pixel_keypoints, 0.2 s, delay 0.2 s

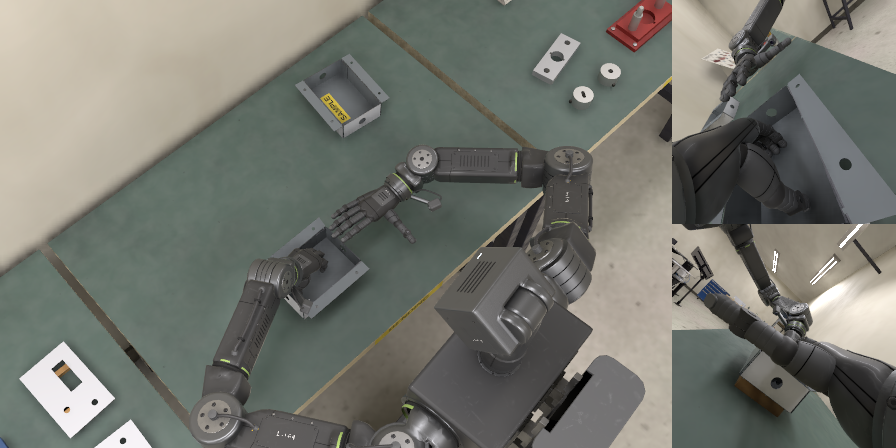R 51 26 1743, -45 73 52, -62 16 -77, 81, tips 104 12 33, 22 121 81, 4 129 85, -14 121 82, -34 103 71. L -54 118 1725, 1 46 89, -59 72 -36, 61, tips 12 -1 104, 18 -75 105, 3 -74 104, -10 -76 102, -23 -78 91. Base. Camera 2469, -1 -46 -89

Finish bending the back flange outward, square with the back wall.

R505443506497503505465512507t500500500i500500500r500500500l500500500 L470553509462608509483569507t500496501i500501501m500499501r500500500l500500500 B500500500
